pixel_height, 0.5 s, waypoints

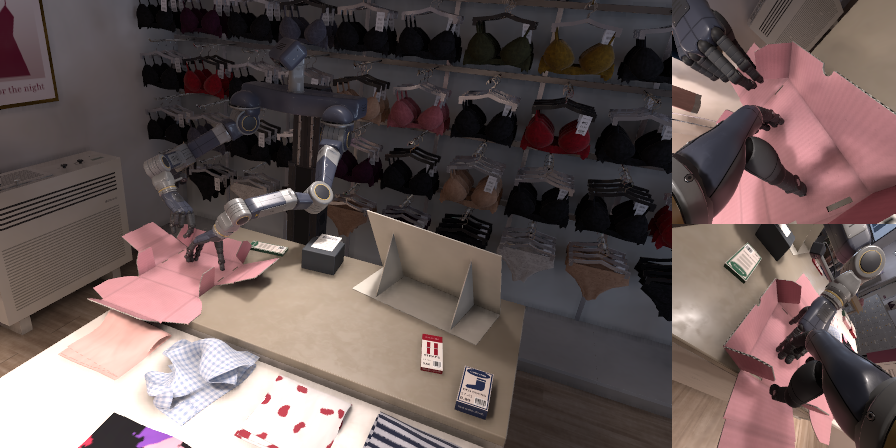R -486 739 1476, -9 98 -19, 89 0 -45, 42, tips 15 18 124, 24 75 126, 7 75 126, -10 40 66, -21 39 59. L -374 804 1390, -7 99 -14, 90 0 -44, 96, tips 15 12 123, 21 -102 125, 5 -106 125, -12 -106 122, -28 -103 103. Base. Camera 820, 3 41 91, 100 -7 0

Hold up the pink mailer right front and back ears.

R162227121460500520501t500500500i500500500m500500500r500500500l500500500 L209265002499501494490t500500500i501510503m502505502r500500500l500499499 B500500500
